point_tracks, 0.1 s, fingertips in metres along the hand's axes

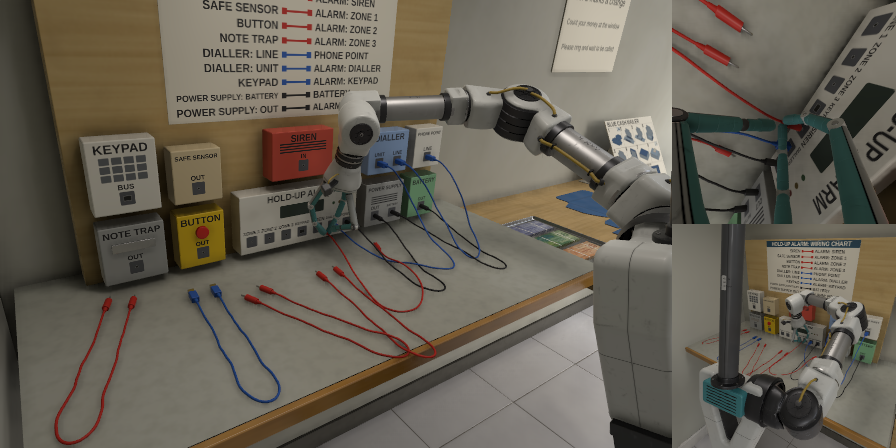R -23 19 1105, -24 75 62, -51 -64 58, 9, tips 0 -19 167, 6 2 197, -7 1 198. Base. Camera 495, 5 -92 -39
0: (337.5, 191.3, 1.030)
1: (328.6, 234.6, 1.096)
2: (322.7, 226.9, 1.113)
3 thumb: (0.000, -0.019, 0.167)
4 index: (0.006, 0.002, 0.197)
5 middle: (-0.007, 0.001, 0.198)
base: (0.000, 0.000, 0.000)

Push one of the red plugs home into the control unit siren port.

0: (334.4, 188.9, 1.041)
1: (325.7, 231.9, 1.107)
2: (319.8, 224.3, 1.124)
4 index: (-0.003, -0.001, 0.195)
5 middle: (0.009, 0.002, 0.192)
